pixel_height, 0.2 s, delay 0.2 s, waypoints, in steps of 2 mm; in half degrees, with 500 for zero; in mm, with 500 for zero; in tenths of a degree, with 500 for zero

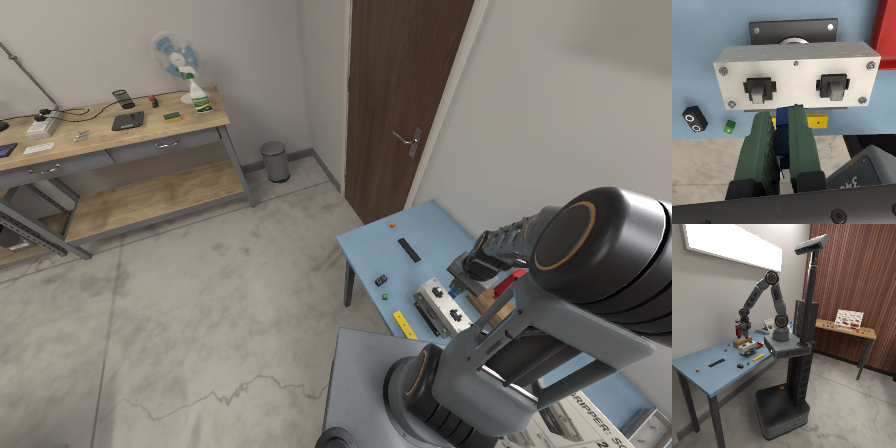R 350 606 267, 0 100 0, 56 0 -83, 11. Base. Camera 1617, 0 77 63, 100 0 0

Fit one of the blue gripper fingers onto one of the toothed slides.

R466303494499514499489 B501500500
